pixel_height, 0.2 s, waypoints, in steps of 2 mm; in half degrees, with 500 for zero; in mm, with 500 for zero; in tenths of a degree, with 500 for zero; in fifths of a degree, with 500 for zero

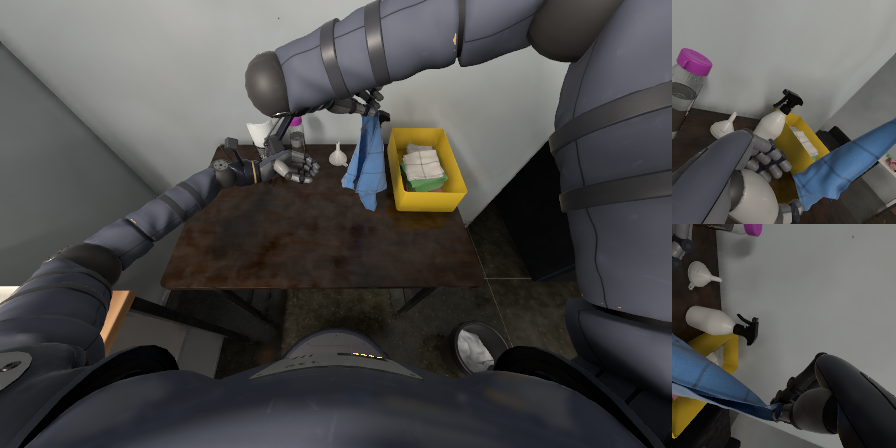R 69 255 435, 87 47 12, -14 0 99, 0, tips 15 42 126, 22 51 126, 4 49 126, -13 47 121, -27 49 109. L -67 442 448, 92 25 -30, -31 0 -95, 34, tips 15 -23 124, 21 -71 125, 4 -71 125, -13 -72 121, -28 -73 109. Base. Head 0 57. Camera 1301, 0 84 54, 100 0 0

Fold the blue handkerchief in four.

R369109523t502518494i498489496m501495497r500500500l500501500 L311172429501500501499t500500500i500500500m500500500r500500500l500500500 B500500501
